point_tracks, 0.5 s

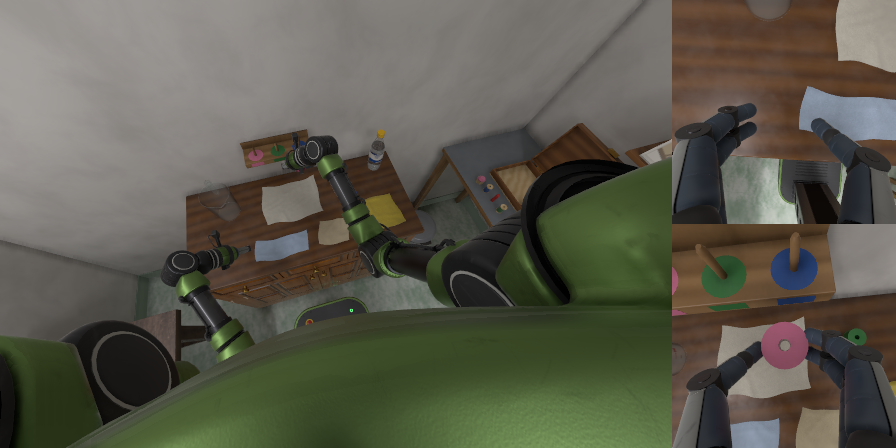R -141 -229 861, -14 -13 98, 96 -25 11, 40, tips 0 -28 145, 12 29 146, -12 28 146. L -368 101 819, -11 1 99, 96 -25 11, 60, tips 0 39 145, 12 -38 146, -12 -38 146. Base. Camera 1052, 0 -42 -91
0: (297.6, 158.7, 0.743)
1: (290.6, 165.3, 0.858)
2: (305.9, 161.9, 0.864)
3: (0.000, -0.028, 0.145)
4: (0.012, 0.029, 0.146)
5: (-0.012, 0.028, 0.146)
10: (221.6, 255.2, 0.700)
11: (245.4, 247.8, 0.823)
12: (223.2, 253.5, 0.814)
13: (0.000, 0.039, 0.145)
14: (0.012, -0.038, 0.146)
15: (-0.012, -0.038, 0.146)
base: (0.000, 0.000, 0.000)

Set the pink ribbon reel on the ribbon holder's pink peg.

0: (247.2, 149.2, 0.682)
1: (248.7, 157.2, 0.797)
2: (261.4, 154.5, 0.803)
3: (0.000, -0.014, 0.141)
4: (0.012, 0.017, 0.144)
5: (-0.012, 0.017, 0.144)
10: (221.5, 255.2, 0.700)
11: (245.4, 247.9, 0.823)
12: (223.1, 253.6, 0.814)
13: (0.000, 0.040, 0.145)
